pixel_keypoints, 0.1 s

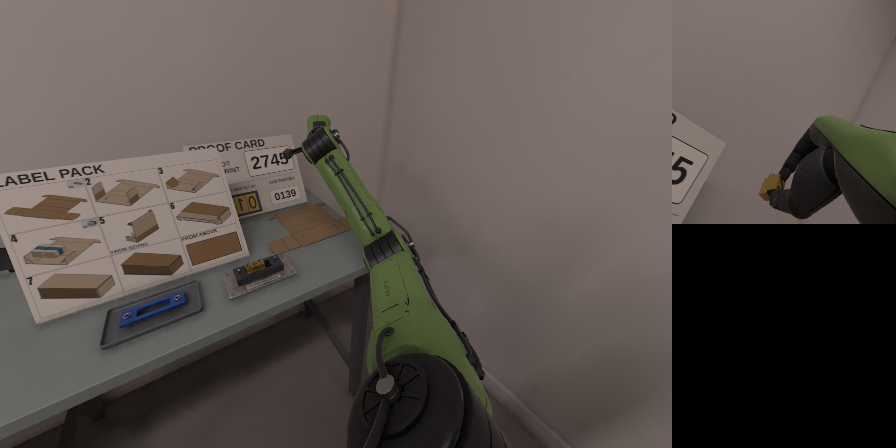R -61 -256 750, -3 10 99, -6 -99 10, 5, tips 15 33 124, 15 62 125, 7 45 63, -10 43 56. Base. Head -58 31. Camera 427, 0 -85 -52

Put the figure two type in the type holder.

R476362530478386528477380525t502514496i502485495m500500500r500500500 B500500500 E500500
